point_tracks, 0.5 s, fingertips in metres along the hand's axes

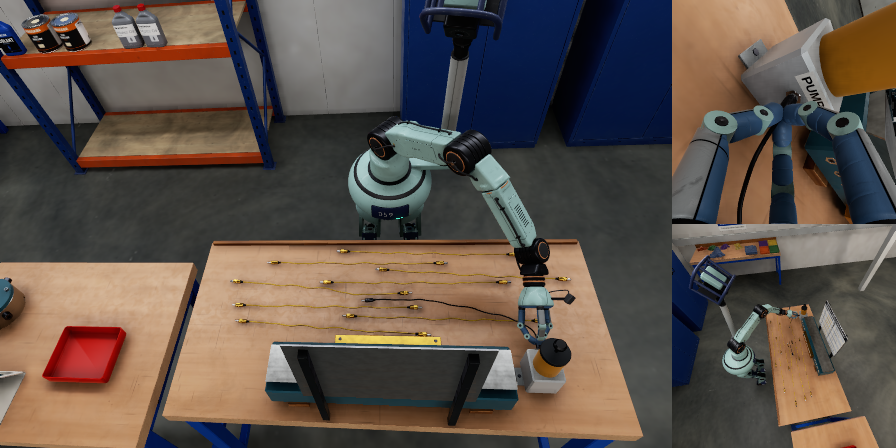R 569 327 1268, -1 98 -18, -92 -8 -39, 1, tips 0 -9 145, 6 3 144, -10 3 145. Base. Camera 1310, -10 -62 -78
0: (534.0, 296.0, 1.290)
1: (539.8, 339.1, 1.273)
2: (534.2, 339.3, 1.264)
3 thumb: (0.000, -0.009, 0.145)
4 index: (0.006, 0.003, 0.144)
5 middle: (-0.010, 0.003, 0.145)
base: (0.000, 0.000, 0.000)

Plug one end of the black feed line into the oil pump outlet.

0: (533.9, 298.2, 1.287)
1: (539.6, 341.4, 1.269)
2: (534.3, 341.6, 1.262)
3 thumb: (0.000, -0.005, 0.144)
4 index: (0.003, 0.002, 0.143)
5 middle: (-0.004, 0.002, 0.143)
